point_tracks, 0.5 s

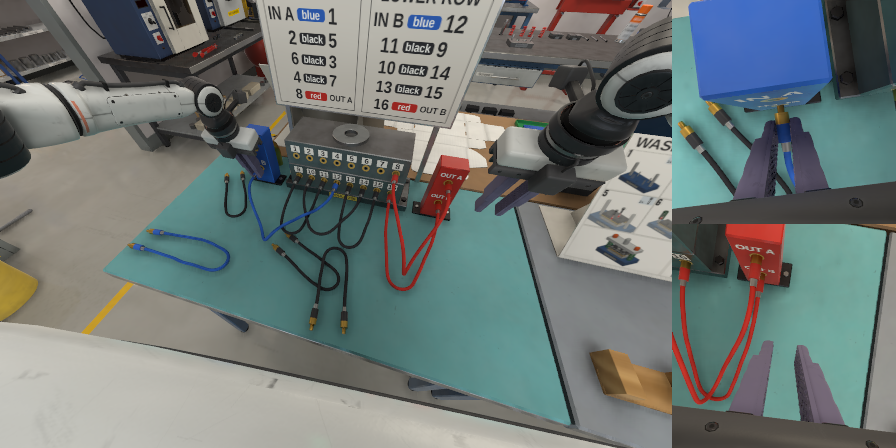R 297 -35 429, 8 37 92, 96 22 -18, 25. L -245 -160 687, 9 36 93, 96 22 -17, 15. Base. Head 10 52. Camera 1364, 0 -62 -79
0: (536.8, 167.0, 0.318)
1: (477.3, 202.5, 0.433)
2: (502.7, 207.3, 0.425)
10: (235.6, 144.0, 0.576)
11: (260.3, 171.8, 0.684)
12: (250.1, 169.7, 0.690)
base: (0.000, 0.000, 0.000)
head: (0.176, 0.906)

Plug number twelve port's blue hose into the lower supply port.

0: (536.5, 166.9, 0.319)
1: (477.2, 202.4, 0.434)
2: (502.5, 207.2, 0.426)
10: (237.1, 142.7, 0.581)
11: (259.2, 169.9, 0.692)
12: (253.4, 168.7, 0.695)
head: (0.175, 0.905)
